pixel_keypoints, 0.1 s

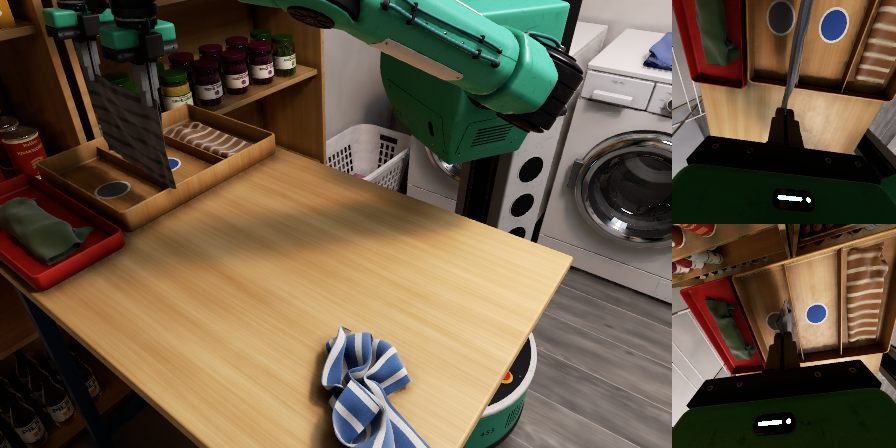R -479 -296 977, -3 84 53, 64 -39 66, 2. L -325 -220 869, -3 84 54, 64 -39 66, 3. Base. Camera 551, -1 -81 -58

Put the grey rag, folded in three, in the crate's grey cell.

R227177506238276506245274502 L287202512306307512292311508 B500500500
